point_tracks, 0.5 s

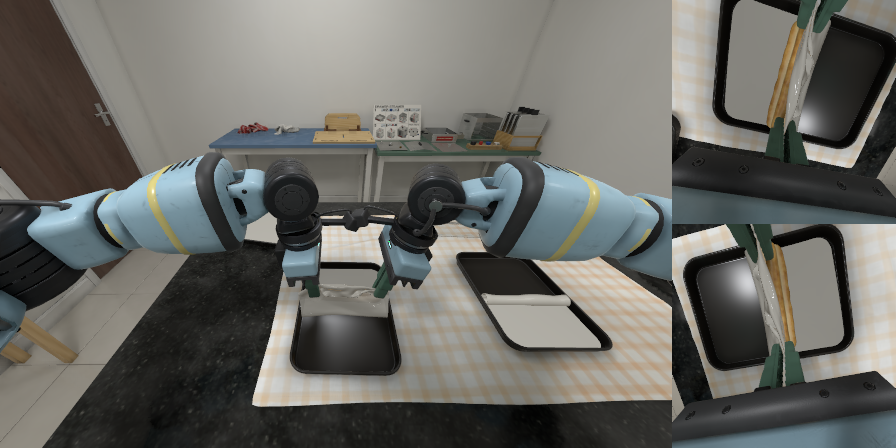R 84 123 425, -26 79 55, -1 -57 82, 6. L -41 122 425, 10 82 57, 1 57 -82, 4. Base. Head 0 35. Camera 399, 0 -82 -57
0: (406.3, 240.1, 0.359)
1: (380.2, 293.2, 0.415)
2: (377.9, 282.3, 0.436)
10: (301.3, 238.1, 0.356)
11: (312.7, 292.5, 0.415)
12: (313.6, 282.4, 0.434)
base: (0.000, 0.000, 0.000)
head: (0.002, 0.612)

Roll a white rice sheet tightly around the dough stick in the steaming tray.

0: (403.9, 236.1, 0.371)
1: (378.9, 288.5, 0.427)
2: (376.7, 277.7, 0.448)
10: (301.5, 233.4, 0.367)
11: (312.4, 287.5, 0.425)
12: (313.4, 277.0, 0.446)
